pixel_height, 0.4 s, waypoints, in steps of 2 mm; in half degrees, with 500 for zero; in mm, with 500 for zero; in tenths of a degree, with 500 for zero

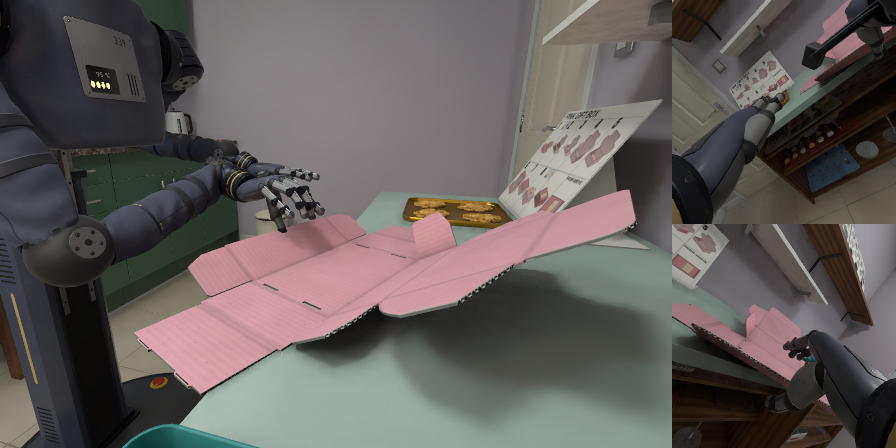R -62 168 579, 54 72 -43, 57 -69 -45, 79, tips 15 2 124, 21 100 126, 4 92 125, -13 96 122, -27 83 111. L -130 188 870, 47 87 -15, -82 50 28, 30, tips 56 -104 75, 26 -143 97, 4 -154 102, -17 -145 98, -40 -123 85. Base. Camera 1011, 0 27 96, 100 -1 0

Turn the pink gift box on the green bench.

R300226420500500500489t500508500i500504499m500492500r500494500l499506498 L285201412500500500501t500500500i500500500m500500500r500501501l500500500 B500500500
